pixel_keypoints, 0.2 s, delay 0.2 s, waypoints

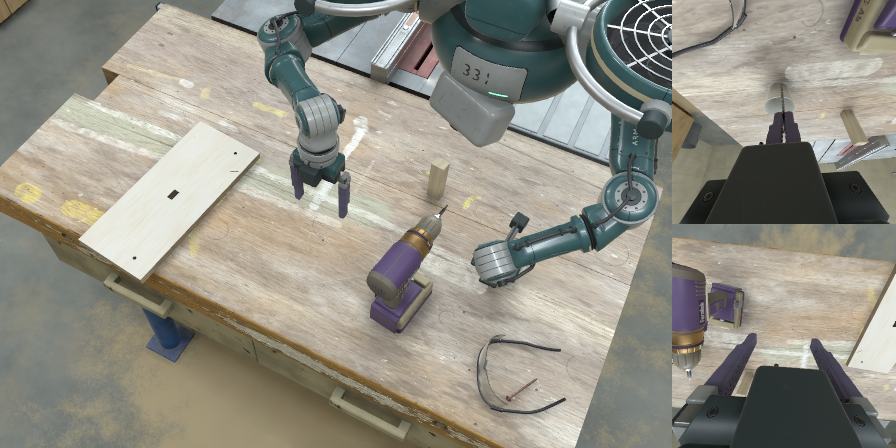R -27 -41 1289, 1 55 83, -88 -39 27, 80. L 311 81 1350, 25 9 96, -88 -40 27, 3. Camera 1300, -1 -56 -83

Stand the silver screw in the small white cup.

R482404500 L664558510668539506677544507
